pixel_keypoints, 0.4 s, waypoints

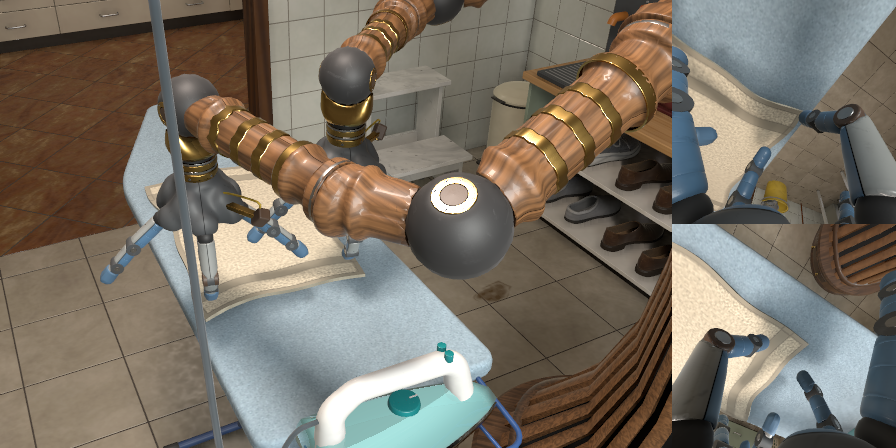R 10 17 1222, -2 81 58, 23 57 -79, 64, tips 0 -42 179, 146 0 157, 0 42 179, -146 0 157. L -196 73 1134, -1 81 58, 23 57 -79, 65, tips 0 42 179, 146 0 157, 0 -42 179, -146 0 157. Camera 1629, 1 -84 -54

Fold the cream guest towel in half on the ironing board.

R506461525498526524511573523t500500500i500500500m500500500r500500500 L370515527t500500500i500500500m500500500r500500500
